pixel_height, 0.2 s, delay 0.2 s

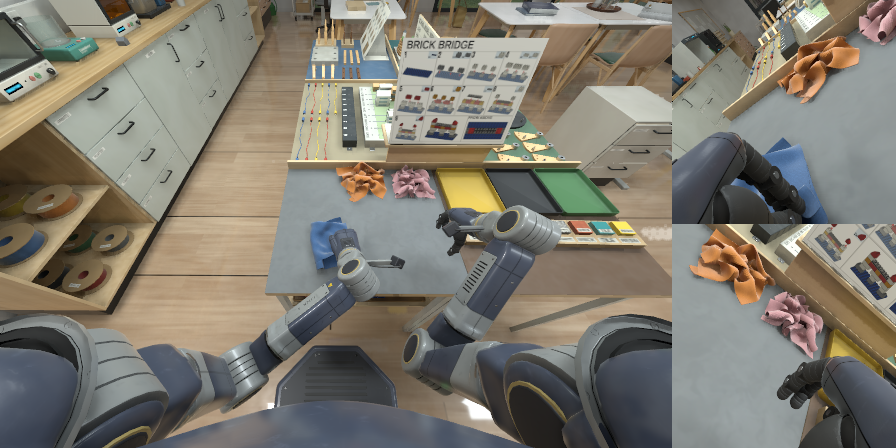R 302 521 325, -1 100 0, 0 0 100, 70, tips 15 4 124, 24 89 125, 6 89 125, -10 40 66, -21 39 60. L 35 605 337, -4 97 26, 15 26 -95, 0, tips 15 -40 125, 24 -47 125, 8 -51 126, -10 -41 57, -21 -41 52. Base. Head 0 54. Camera 645, 0 81 58, 100 0 0

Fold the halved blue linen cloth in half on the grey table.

R446237124500500500499t500500500i500501500m500500500r500500500l500500500 L346248055524497505501t502482493i497506497m498509495r500498499l500500500 B500500500
